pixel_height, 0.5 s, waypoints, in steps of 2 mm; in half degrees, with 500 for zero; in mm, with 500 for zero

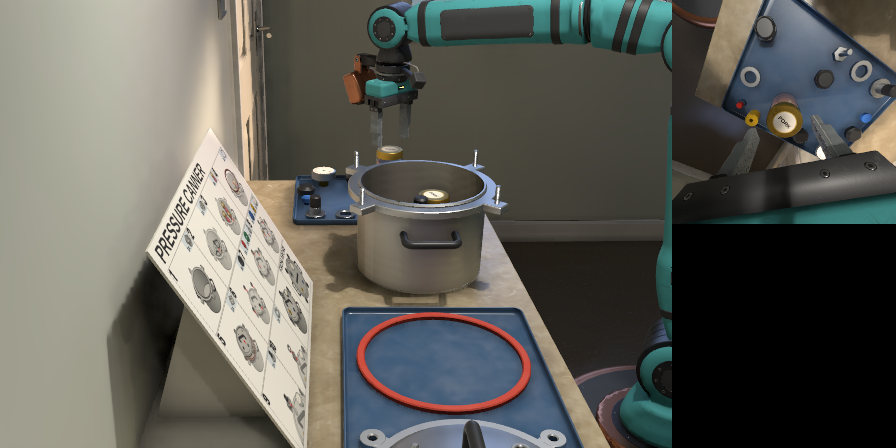R 114 452 1480, 0 100 0, -71 0 -70, 72. Camera 1439, 0 40 92, 100 0 0

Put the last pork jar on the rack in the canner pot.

R389150478
